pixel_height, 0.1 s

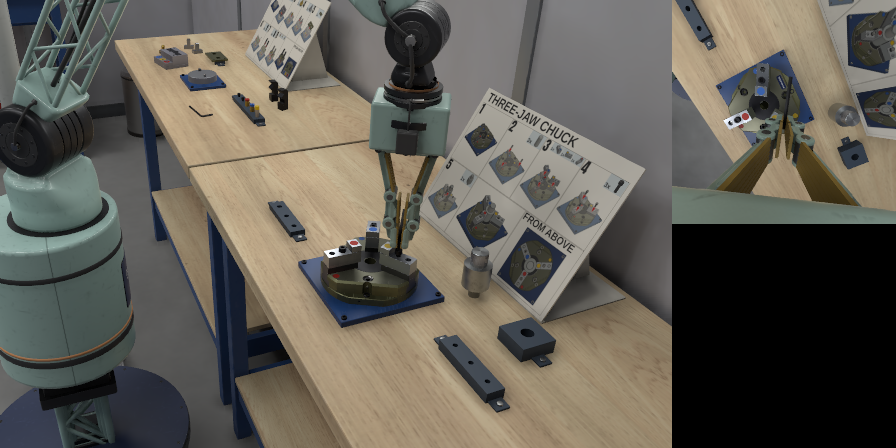R 128 591 1006, 0 100 -1, 98 0 -17, 5. Base. Camera 717, 1 50 87, 100 -3 0

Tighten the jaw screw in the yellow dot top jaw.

R399232125500500500518 B500500500
